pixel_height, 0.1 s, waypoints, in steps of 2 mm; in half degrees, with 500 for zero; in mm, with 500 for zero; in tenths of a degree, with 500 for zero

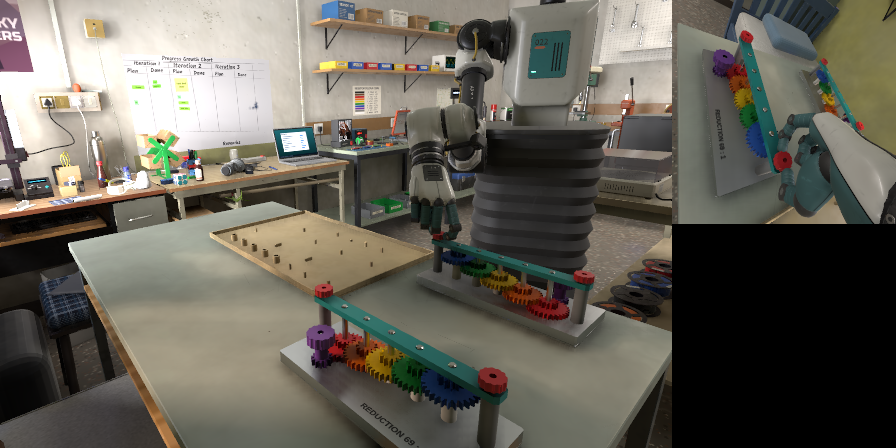R 183 254 708, -1 100 0, -4 0 -100, 6, tips 8 33 107, 27 62 109, 6 44 71, -10 41 63, -21 40 57. Base. Camera 1160, -1 30 95, 100 3 0

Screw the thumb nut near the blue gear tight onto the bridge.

R437237453501500499494t506503497i495495497m500500500r500500500l500500500 B500500500
